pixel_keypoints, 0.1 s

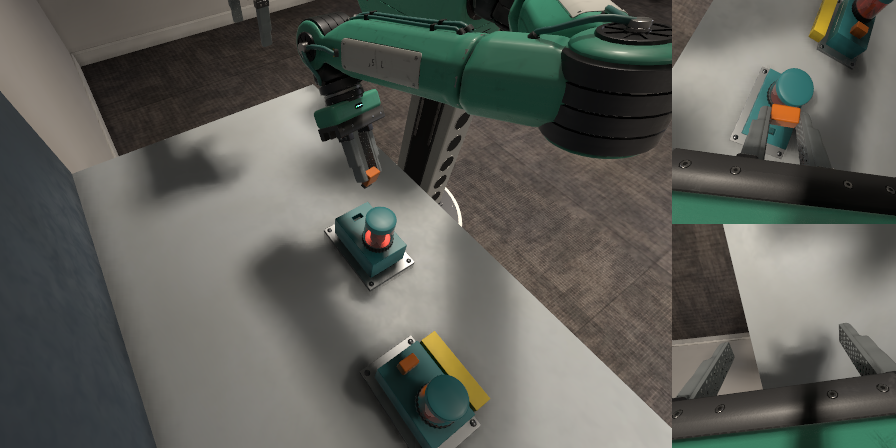R -173 -403 725, -1 57 82, 60 66 -46, 110. L 54 -90 604, 32 88 34, -68 46 -57, 27. Camera 621, 1 -58 -82

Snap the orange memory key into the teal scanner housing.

R402119500400187500431225500 L499321531520427536528420507
